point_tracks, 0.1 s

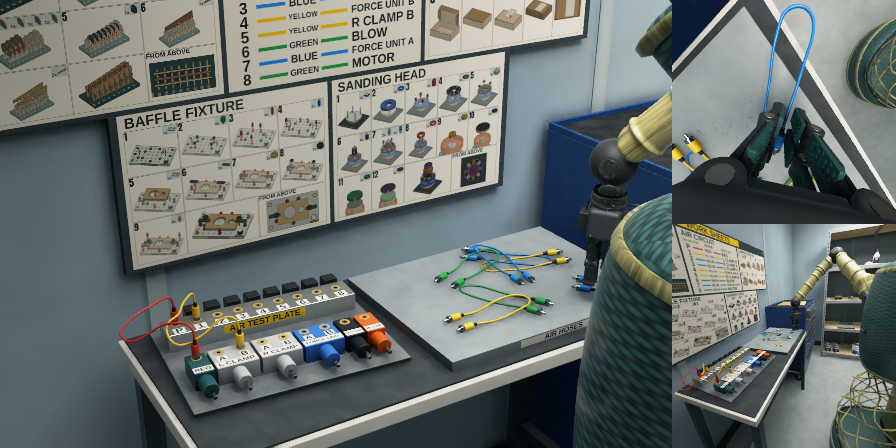R 501 99 1856, -1 91 41, -42 37 -83, 13. Base. Camera 931, -2 -91 -41
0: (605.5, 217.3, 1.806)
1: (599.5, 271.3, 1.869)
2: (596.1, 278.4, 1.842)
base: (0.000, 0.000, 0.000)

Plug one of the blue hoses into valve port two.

0: (604.1, 200.5, 1.809)
1: (601.0, 257.3, 1.863)
2: (598.2, 261.3, 1.846)
